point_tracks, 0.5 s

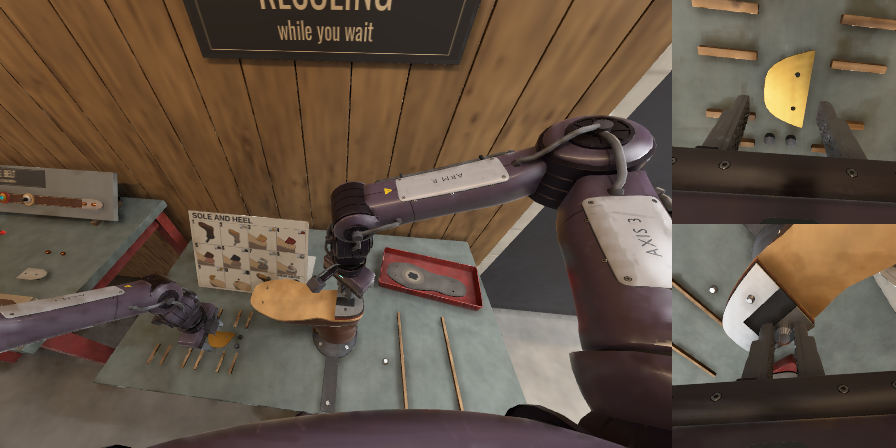R 26 169 563, 0 68 73, -73 -51 47, 17. L -381 347 697, -1 68 74, 9 -73 67, 62. Base. Camera 799, 0 -68 -74
0: (347.6, 264.2, 0.475)
1: (351.1, 295.1, 0.554)
2: (340.1, 285.6, 0.571)
10: (194.8, 321.0, 0.608)
11: (218.2, 321.1, 0.724)
12: (206.2, 349.2, 0.669)
base: (0.000, 0.000, 0.000)

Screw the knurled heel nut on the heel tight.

0: (347.8, 263.6, 0.475)
1: (344.7, 293.3, 0.557)
2: (346.7, 286.2, 0.570)
10: (194.8, 320.9, 0.608)
11: (218.2, 321.1, 0.724)
12: (206.2, 349.2, 0.669)
